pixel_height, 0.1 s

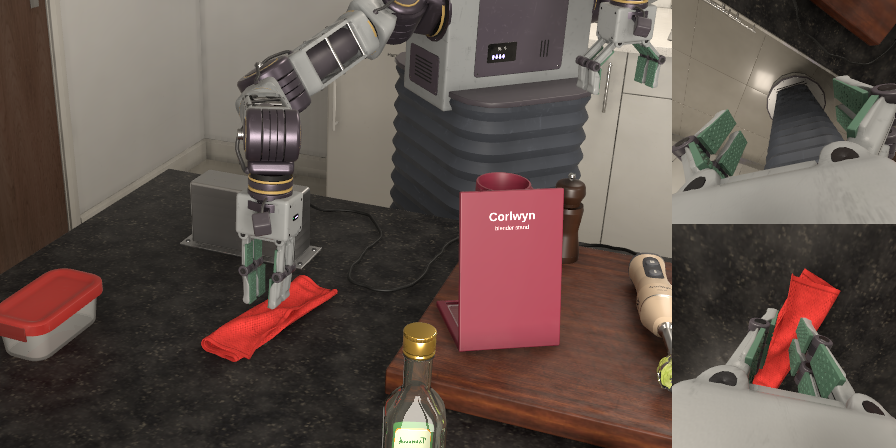R -87 682 1269, -4 100 -9, -93 0 37, 26. L 506 491 1685, 0 100 0, -92 0 -39, 112. Camera 761, 1 41 91, 100 -2 0

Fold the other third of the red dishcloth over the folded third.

R256302070498492501494 L616086270500500500500
